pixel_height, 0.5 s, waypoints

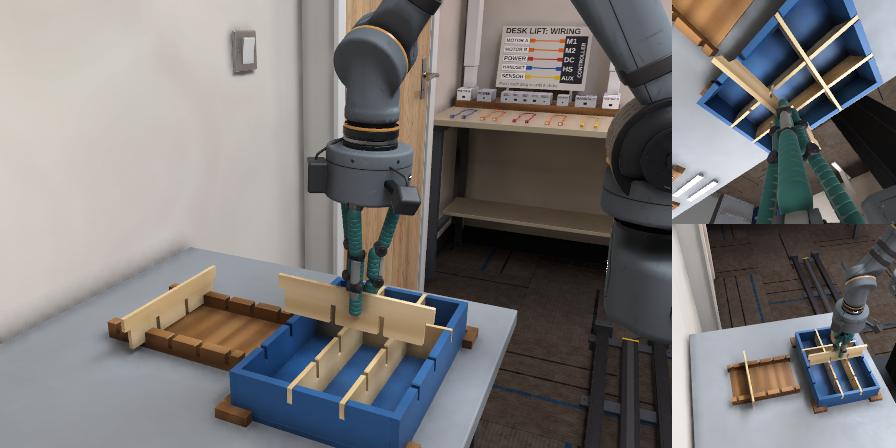R 31 332 678, -4 100 1, 39 0 92, 11. Base. Camera 447, 0 32 95, 100 0 0

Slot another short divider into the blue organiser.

R363305109500504499489 B500500500
